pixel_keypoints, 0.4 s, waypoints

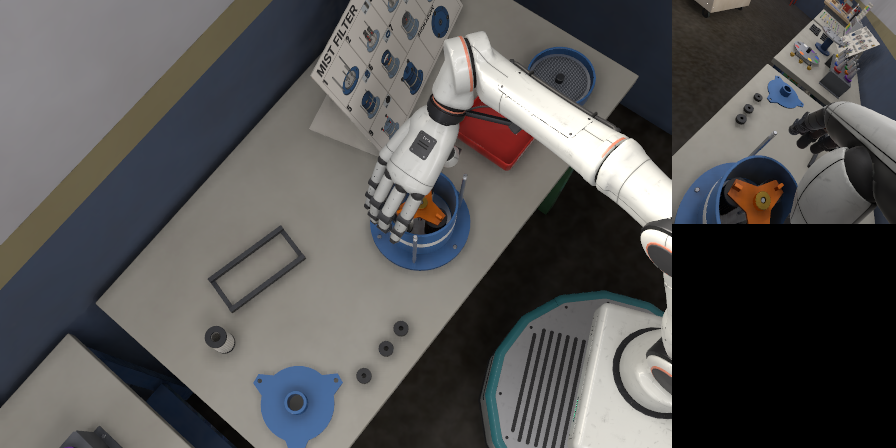R 163 -57 1335, 9 31 95, -63 75 -19, 136, tips 19 -28 170, 32 167 169, 6 159 176, -19 160 169, -39 152 143. Camera 2308, -9 -31 -95

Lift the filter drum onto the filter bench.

R587438550t500500500i500500500r500500500l500500500
